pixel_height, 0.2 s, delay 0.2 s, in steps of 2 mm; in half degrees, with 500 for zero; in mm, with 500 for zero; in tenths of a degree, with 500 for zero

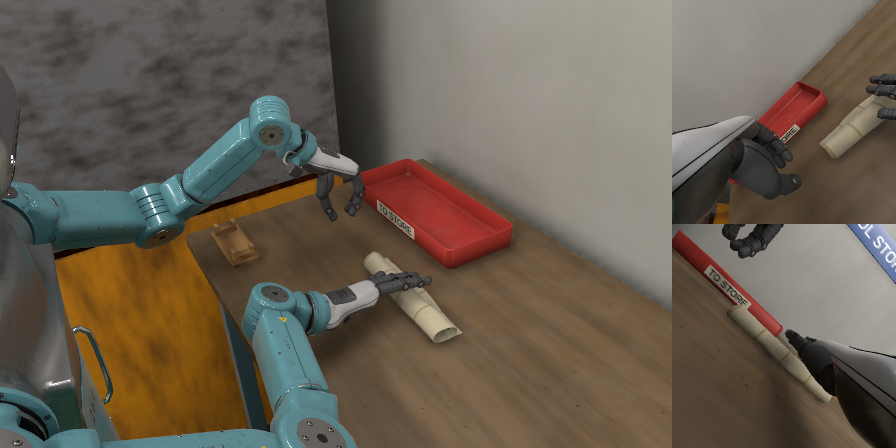R 13 680 772, 43 88 21, 79 -48 38, 30, tips 57 104 74, 26 143 97, 5 153 102. L -40 567 963, 0 100 0, -90 0 -44, 20, tips 15 -29 125, 21 -64 125, 4 -64 125. Base. Camera 1547, -5 52 85, 100 9 0

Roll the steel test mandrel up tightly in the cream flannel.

R374337423499500500501t499500500i500499501m500500500 L341210490i500499500 B500500500
